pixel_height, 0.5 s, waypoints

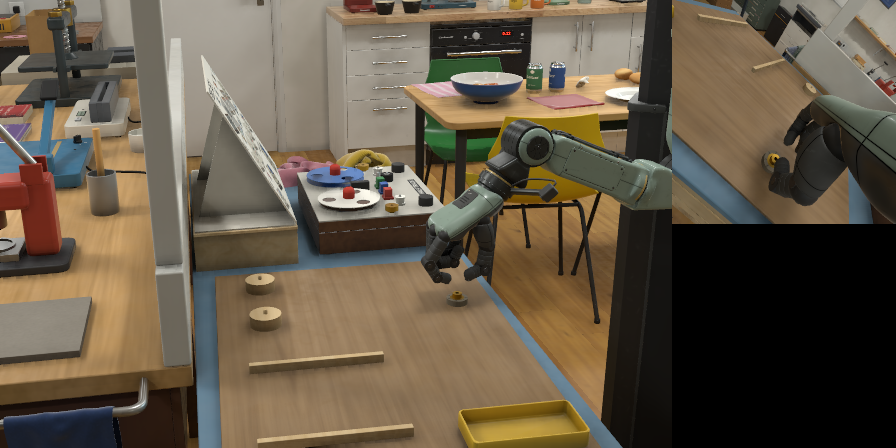R 191 610 1390, -5 100 -1, -95 -5 -32, 12, tips 22 35 128, 24 78 130, 8 52 89, -14 48 80. Base. Camera 656, -1 34 94, 100 2 0

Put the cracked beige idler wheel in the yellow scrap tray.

R455297017500499500501t500500500i500500501m500500499r500500500 B500500500
